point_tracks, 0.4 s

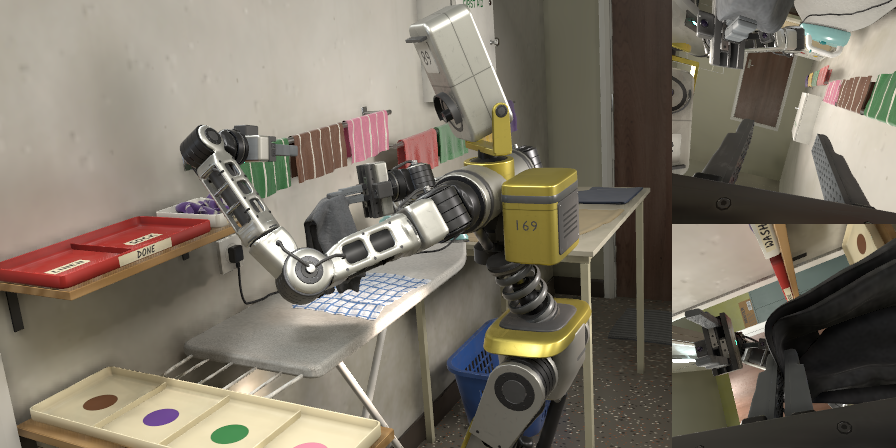R -3 -51 1548, -88 21 -43, 17 98 13, 4. L -113 -143 1508, 59 -4 81, -81 -2 59, 56. Base. Camera 1513, -10 -97 -24
0: (383.7, 186.7, 1.599)
1: (332.3, 192.3, 1.547)
2: (334.3, 203.8, 1.550)
10: (236.0, 148.1, 1.411)
11: (263.5, 151.1, 1.530)
12: (292.9, 149.9, 1.486)
base: (0.000, 0.000, 0.000)

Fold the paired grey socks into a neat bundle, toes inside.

0: (381.9, 178.6, 1.600)
1: (331.6, 192.8, 1.552)
2: (335.3, 201.9, 1.551)
10: (234.5, 137.5, 1.394)
11: (260.4, 152.2, 1.514)
12: (291.6, 151.2, 1.469)
